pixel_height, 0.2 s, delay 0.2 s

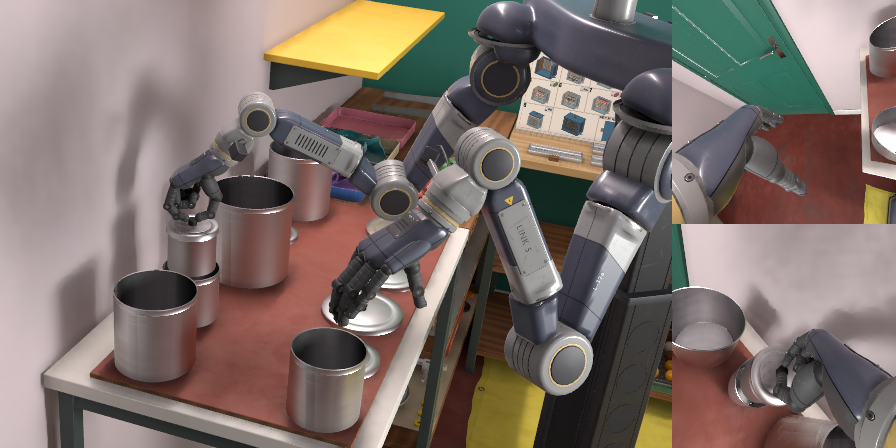R -202 703 1471, 3 100 -4, -100 3 -5, 3, tips 18 33 107, 19 58 109, 6 44 70, -10 41 62, -21 40 56. L 111 573 998, 0 100 0, 94 0 33, 96, tips 15 12 123, 21 -106 124, 4 -106 125, -13 -107 122, -28 -104 102. Base. Camera 910, 4 42 91, 100 -9 0

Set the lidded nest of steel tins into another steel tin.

R190234182500500501497t501505497i501496498m500500500r500500500l500500500 L378303338500500500500 B500500500
